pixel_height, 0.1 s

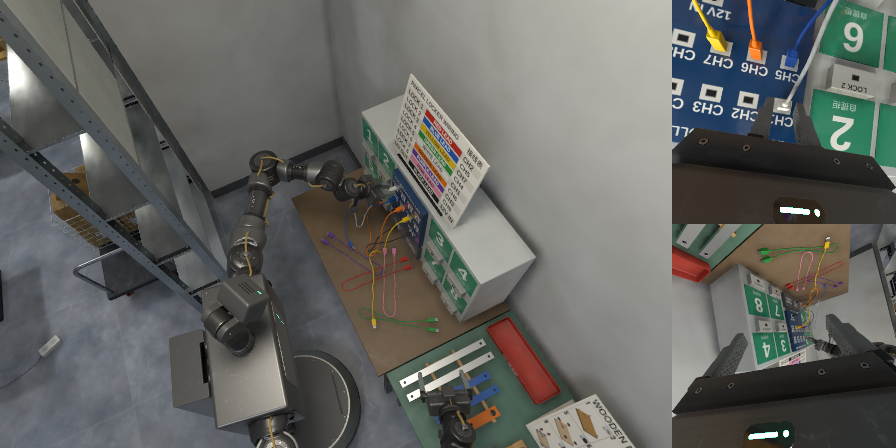R 181 1324 222, -3 57 82, -100 0 -4, 110. L 69 1319 891, 73 59 35, -42 -2 91, 28. Base. Camera 1643, -9 86 49, 100 10 0

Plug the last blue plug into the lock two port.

R440375319 L384188338500501500499 B500500500
